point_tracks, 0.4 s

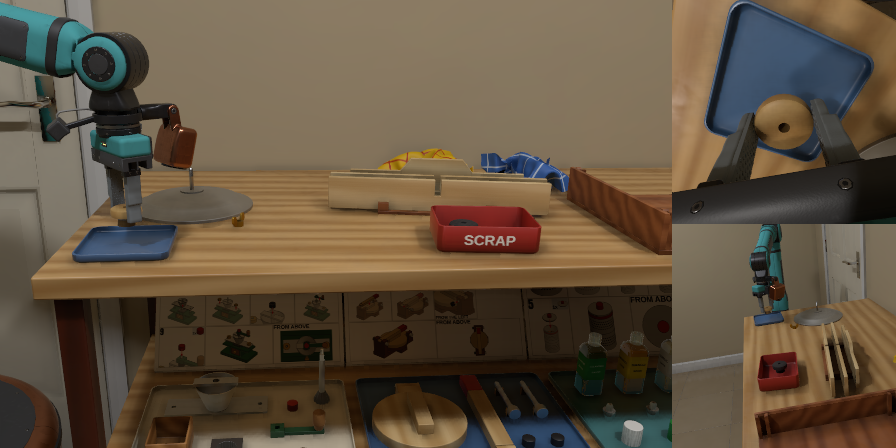R -326 -21 993, -1 95 30, -67 -23 71, 47. Camera 340, 1 -95 -30
0: (118.0, 132.5, 0.957)
1: (134.6, 214.3, 0.970)
2: (115.9, 205.0, 1.017)

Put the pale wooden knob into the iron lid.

0: (135.2, 69.7, 0.991)
1: (151.8, 148.7, 1.010)
2: (131.5, 144.2, 1.045)
